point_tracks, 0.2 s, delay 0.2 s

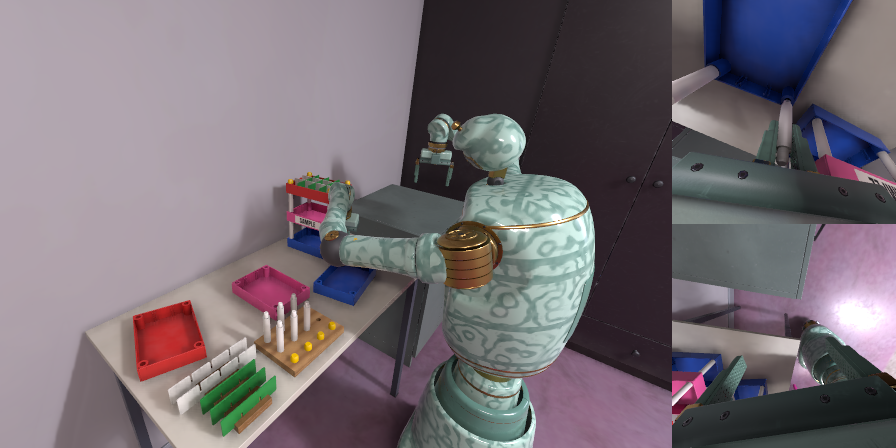R 380 -171 1300, -4 91 42, 96 15 -23, 110. L 28 61 1222, 5 76 65, -96 -15 24, 17. Base. Camera 679, 4 -91 -42
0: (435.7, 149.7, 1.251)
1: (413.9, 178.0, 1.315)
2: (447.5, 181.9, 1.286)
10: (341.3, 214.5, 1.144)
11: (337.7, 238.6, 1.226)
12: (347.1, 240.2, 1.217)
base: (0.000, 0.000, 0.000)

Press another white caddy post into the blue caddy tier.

0: (435.7, 149.7, 1.250)
1: (413.9, 178.0, 1.315)
2: (447.5, 181.9, 1.285)
10: (341.2, 217.3, 1.148)
11: (339.7, 241.5, 1.228)
12: (344.8, 242.4, 1.224)
